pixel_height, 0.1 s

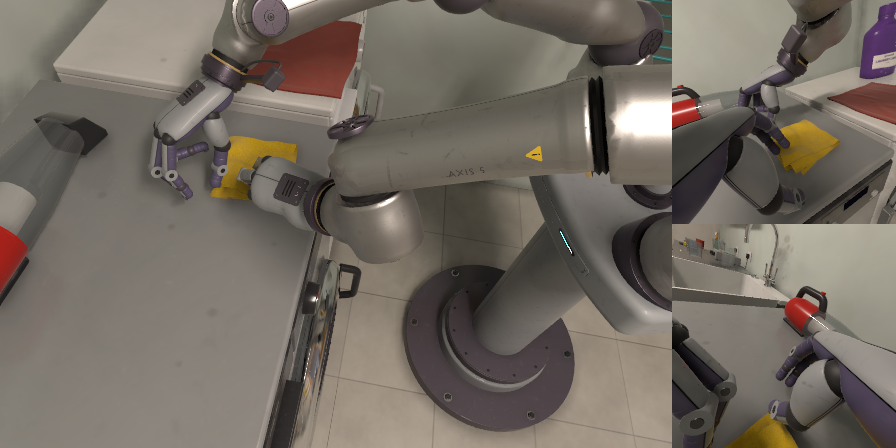R -174 531 424, 4 94 -33, -86 -14 -50, 29, tips 16 29 136, 25 74 138, 5 74 137, -11 30 88. L -39 526 410, 0 88 48, 93 18 -33, 60, tips 16 -14 137, 26 -90 138, 5 -90 138, -11 -31 88. Camera 574, 4 83 56, 100 -5 0

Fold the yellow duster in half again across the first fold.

R198185038495493501501t500499500i500500500m500500500r500500500 L292189039500494484501t500499500i500500500m500500500r500500500
